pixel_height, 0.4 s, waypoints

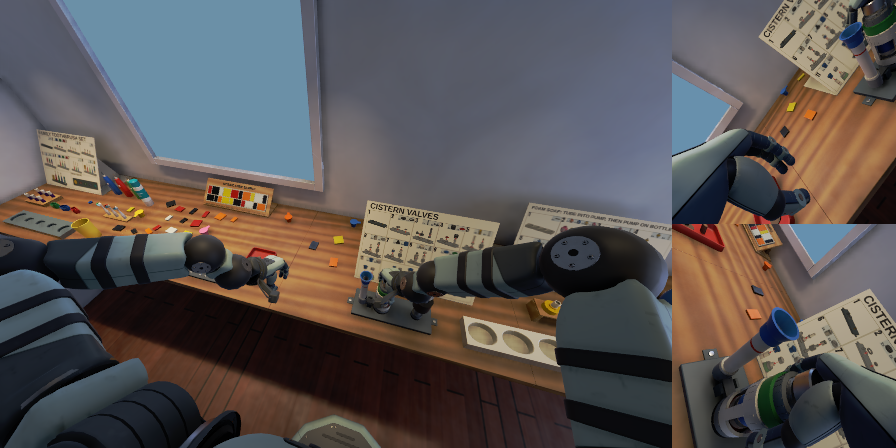R 155 631 356, 1 100 -1, -16 1 99, 65, tips 12 0 104, 18 77 106, 4 78 105, -11 78 102. L -162 559 344, 0 100 0, -36 0 -93, 28, tips 13 -19 105, 20 -59 105, 5 -60 105, -8 -34 55. Base. Head 16 44. Camera 752, 0 70 72, 100 0 0

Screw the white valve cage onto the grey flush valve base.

R385289122501448501484t500507500i500489500m500494500r500492500 L278280193500500500499t500500500i500500500m500499500r500500500 B500500500
